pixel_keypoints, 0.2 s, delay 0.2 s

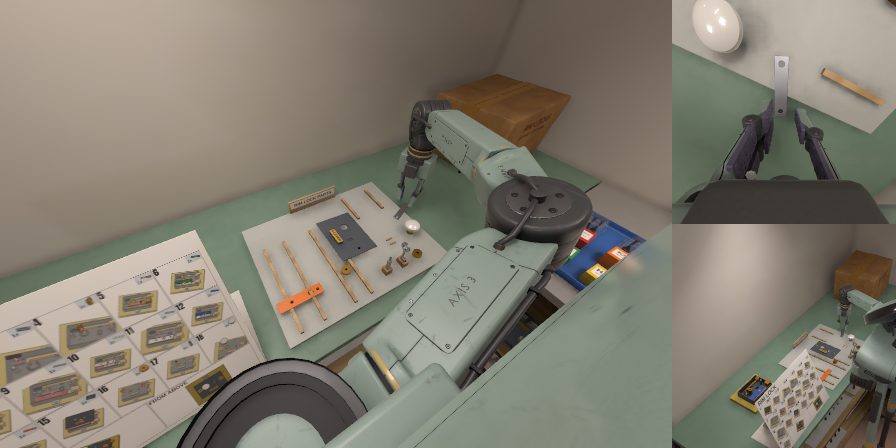R 217 -84 743, -1 67 74, -82 -43 38, 28. Base. Head -30 48. Camera 542, 0 -67 -74

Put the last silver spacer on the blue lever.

R579410506575463508563456503 B500500500
